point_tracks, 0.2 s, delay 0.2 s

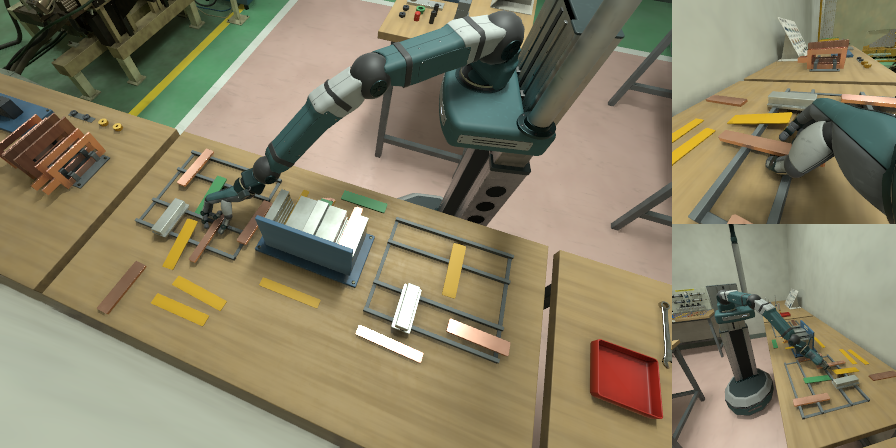R -356 9 944, -29 92 27, -93 -34 17, 19, tips 15 23 124, 15 70 126, 6 43 75. Base. Camera 842, -1 -50 -87
0: (220.7, 186.8, 0.912)
1: (218.6, 228.2, 0.941)
2: (207.1, 223.7, 0.947)
3: (0.015, 0.023, 0.124)
4: (0.015, 0.070, 0.126)
5: (0.006, 0.043, 0.075)
base: (0.000, 0.000, 0.000)

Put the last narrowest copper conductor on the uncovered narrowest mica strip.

0: (220.6, 186.7, 0.912)
1: (216.6, 227.4, 0.942)
2: (208.9, 224.4, 0.946)
3: (0.015, 0.031, 0.124)
4: (0.016, 0.058, 0.125)
